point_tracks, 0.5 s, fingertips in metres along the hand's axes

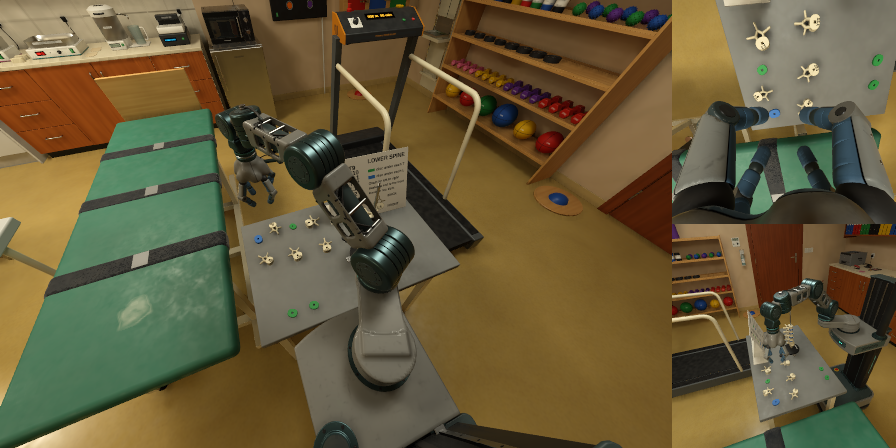R -264 -101 791, 0 63 78, -52 67 -53, 62, tips 0 -40 158, 41 0 158, 0 40 158, -40 0 158. Base. Head -22 52. Camera 857, 0 -62 -78
0: (250.0, 166.4, 0.698)
1: (268.0, 187.6, 0.813)
2: (251.9, 201.5, 0.770)
3 thumb: (0.000, -0.040, 0.158)
4 index: (0.041, 0.000, 0.158)
5 middle: (0.000, 0.040, 0.158)
6 ring: (-0.040, 0.000, 0.158)
base: (0.000, 0.000, 0.000)
head: (-0.380, 0.899)

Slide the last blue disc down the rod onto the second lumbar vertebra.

0: (241.4, 188.9, 0.784)
1: (257.3, 204.6, 0.902)
2: (245.0, 219.1, 0.854)
